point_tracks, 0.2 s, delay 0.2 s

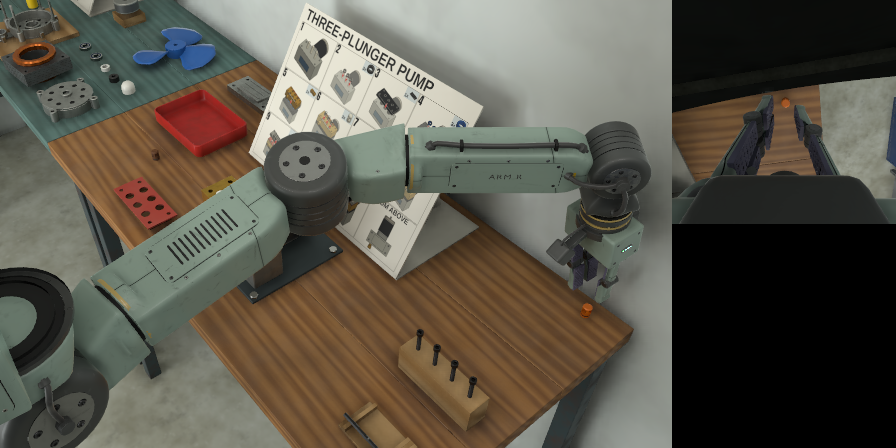R 369 84 999, 17 65 74, 49 60 -63, 27. Base. Camera 826, -1 -72 -69
0: (601.5, 227.8, 0.910)
1: (580.4, 271.0, 1.013)
2: (603.9, 292.1, 0.984)
base: (0.000, 0.000, 0.000)

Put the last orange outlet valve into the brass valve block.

0: (602.6, 230.2, 0.912)
1: (581.8, 272.8, 1.016)
2: (605.3, 293.9, 0.987)
